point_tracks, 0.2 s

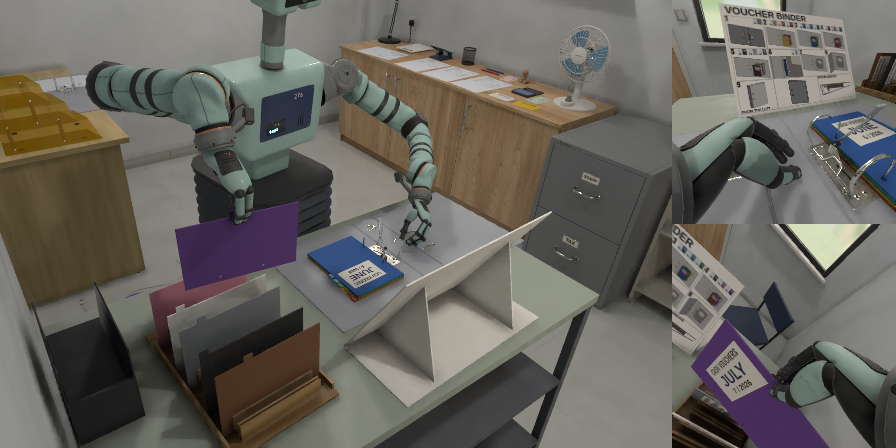R -159 -13 858, -7 78 62, 52 56 -65, 0, tips 13 33 104, 17 44 105, 3 42 105. L 189 39 1393, -59 81 1, -60 -44 67, 13, tips 13 -26 105, 18 -52 105, 4 -53 105. Base. Camera 1601, 3 -85 -53
0: (235.0, 152.1, 0.783)
1: (236.3, 211.6, 0.864)
2: (241.1, 218.3, 0.851)
3: (0.013, 0.033, 0.104)
4: (0.017, 0.044, 0.105)
5: (0.003, 0.042, 0.105)
10: (431.6, 201.4, 1.393)
11: (401.1, 234.8, 1.405)
12: (409.7, 240.5, 1.382)
13: (0.013, -0.026, 0.105)
14: (0.018, -0.052, 0.105)
15: (0.004, -0.053, 0.105)
base: (0.000, 0.000, 0.000)

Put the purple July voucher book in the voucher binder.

0: (237.4, 150.3, 0.814)
1: (237.9, 201.3, 0.906)
2: (241.0, 209.1, 0.894)
3: (0.015, 0.049, 0.097)
4: (0.017, 0.034, 0.100)
5: (0.004, 0.036, 0.102)
10: (431.5, 201.4, 1.393)
11: (401.0, 234.7, 1.405)
12: (409.7, 240.5, 1.382)
13: (0.012, -0.026, 0.105)
14: (0.018, -0.052, 0.106)
